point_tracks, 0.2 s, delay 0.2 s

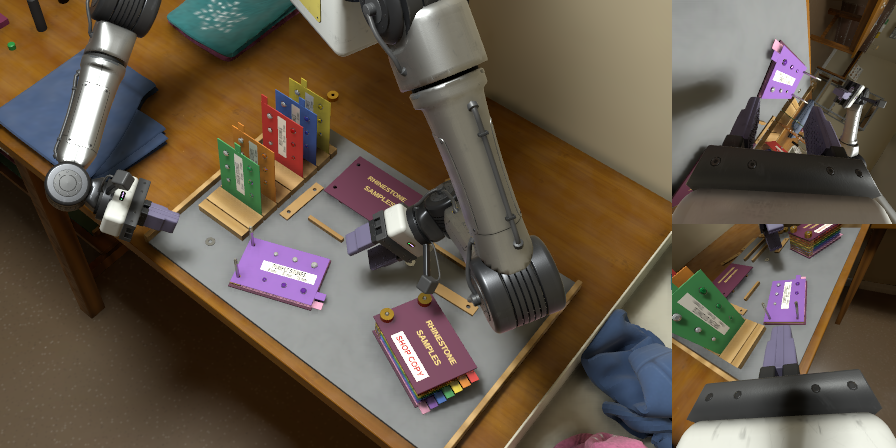R -278 -4 1524, 92 33 23, -14 80 -58, 0. L 48 45 1522, -81 39 44, -58 -40 -71, 56. Base. Camera 2185, 0 -58 -81
0: (98.6, 196.9, 1.496)
1: (170.1, 215.9, 1.529)
2: (167.2, 225.5, 1.518)
10: (425.2, 221.5, 1.469)
11: (351.1, 241.0, 1.495)
12: (376.3, 258.1, 1.549)
base: (0.000, 0.000, 0.000)

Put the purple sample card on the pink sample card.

0: (98.3, 196.7, 1.496)
1: (169.9, 215.8, 1.529)
2: (166.9, 225.4, 1.518)
10: (457.3, 194.2, 1.444)
11: (405.3, 241.8, 1.501)
12: (428.3, 238.2, 1.537)
